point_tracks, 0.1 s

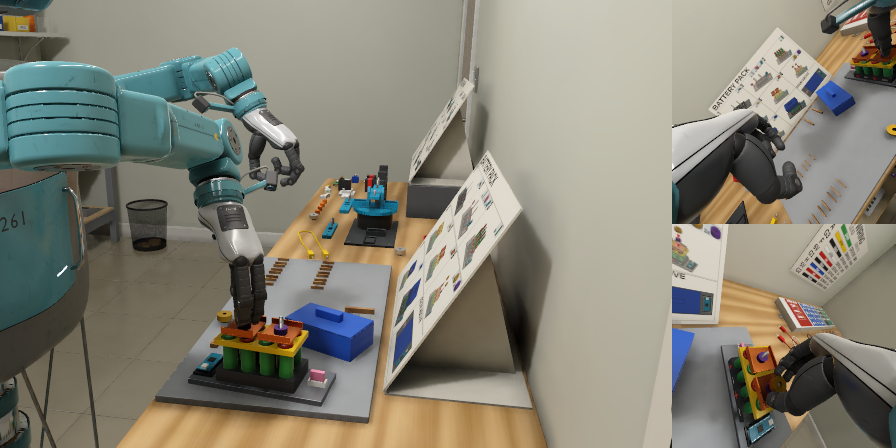R -120 110 783, -2 96 28, 38 27 -89, 26, tips 15 25 124, 24 66 125, 6 66 125. L -109 -67 1079, -3 96 29, -92 -14 37, 12, tips 18 -28 107, 18 -66 108, 6 -44 74. Camera 442, 2 -96 -28
0: (240.9, 219.2, 0.749)
1: (239.0, 301.1, 0.803)
2: (247.5, 314.9, 0.763)
3: (0.015, 0.025, 0.124)
4: (0.024, 0.066, 0.125)
5: (0.006, 0.066, 0.125)
10: (274.4, 118.1, 1.045)
11: (266.7, 184.5, 1.085)
12: (282.3, 186.5, 1.073)
13: (0.018, -0.028, 0.107)
14: (0.018, -0.066, 0.108)
15: (0.006, -0.044, 0.074)

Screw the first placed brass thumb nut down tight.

0: (240.8, 219.2, 0.749)
1: (236.4, 301.2, 0.803)
2: (250.2, 314.8, 0.763)
3: (0.014, 0.026, 0.124)
4: (0.024, 0.068, 0.125)
5: (0.006, 0.068, 0.125)
14: (0.018, -0.065, 0.108)
